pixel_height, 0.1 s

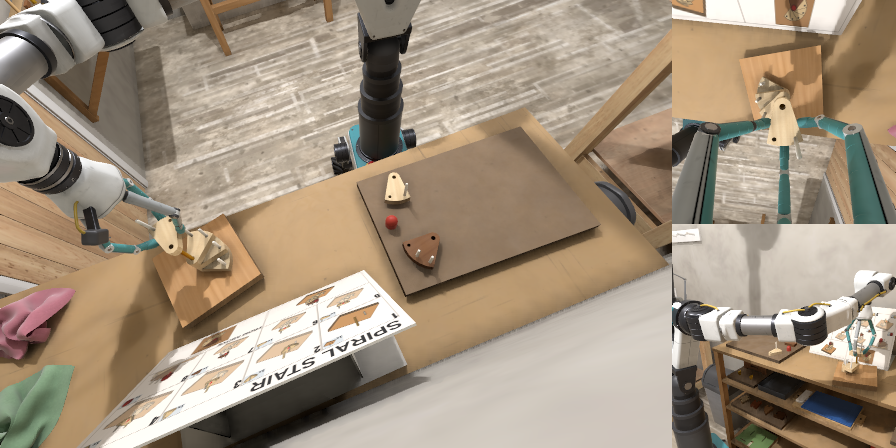R -362 473 229, 0 100 8, -100 0 4, 41, tips 0 -27 198, 24 14 198, -22 13 199. Base. Camera 621, -9 90 43, 100 10 0

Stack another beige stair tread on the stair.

R166230141500502500484t501520495i472481489m523488492 B500500500
